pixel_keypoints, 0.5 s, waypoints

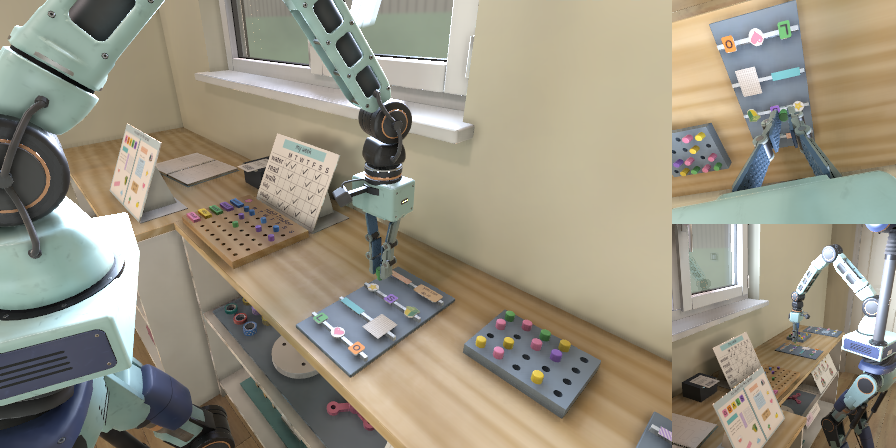R 87 80 744, 3 88 48, -68 -33 65, 14. Base. Camera 1281, -2 -88 -48

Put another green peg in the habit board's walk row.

R466442641475518640464515623 B500500500
